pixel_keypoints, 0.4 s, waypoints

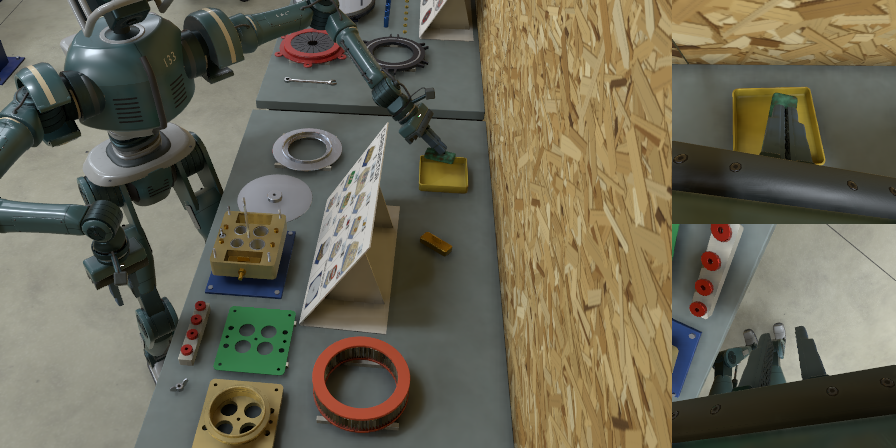R -431 146 1413, 1 73 69, -79 42 -44, 26. L 279 -201 1821, 71 66 22, -38 64 -67, 2. Base. Camera 2019, -1 -73 -68

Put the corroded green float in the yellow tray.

L575355510604406508607396511 B500500500
